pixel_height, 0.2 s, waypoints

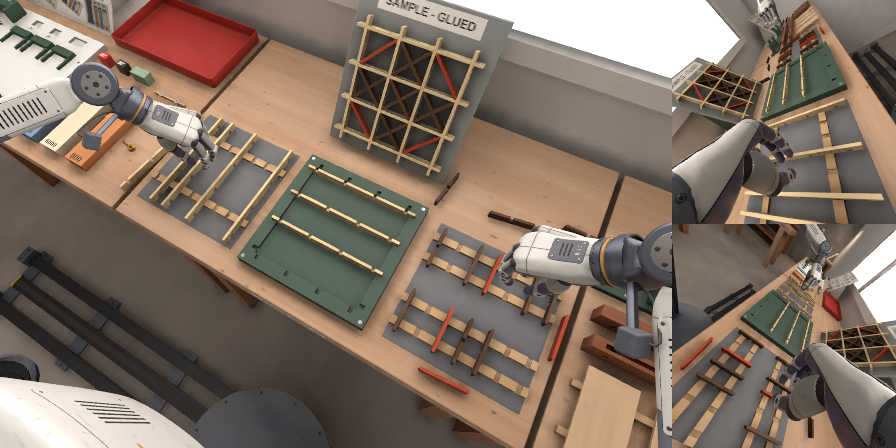R 247 602 191, 0 100 0, -86 0 51, 7, tips 15 31 124, 16 62 125, 6 44 74, -10 40 66, -21 39 59. L -321 672 489, 7 100 -1, -99 7 13, 14, tips 15 -32 124, 24 -61 126, 6 -62 125, -10 -40 66, -21 -39 60. Camera 740, -5 89 45, 100 5 0

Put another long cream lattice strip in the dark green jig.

R519283138500500500501t500500501i500500500m500500500r500500500l500500500 L177149068500527500501t500500500m500500500r500500500l500500500
